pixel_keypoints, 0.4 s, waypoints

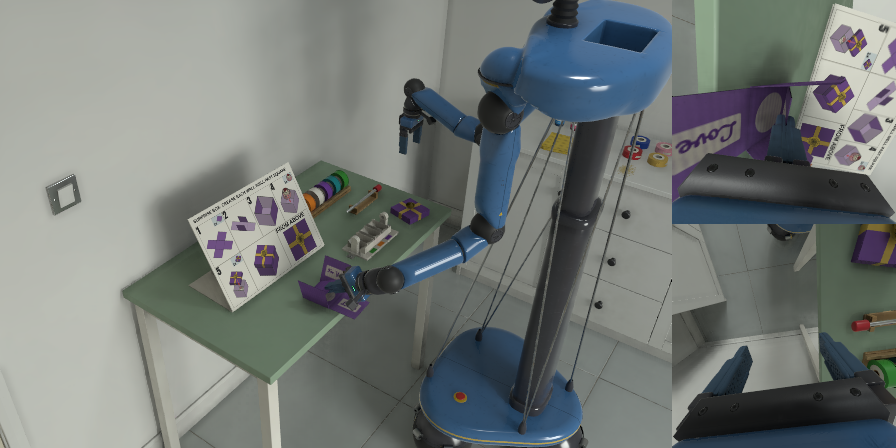R 275 -294 2546, -1 82 57, -56 47 -68, 94. L -15 188 2028, -74 15 66, -42 -86 -27, 0. Base. Camera 1356, 1 -82 -57

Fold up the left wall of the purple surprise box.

R575337500 L523583499493588501494594499
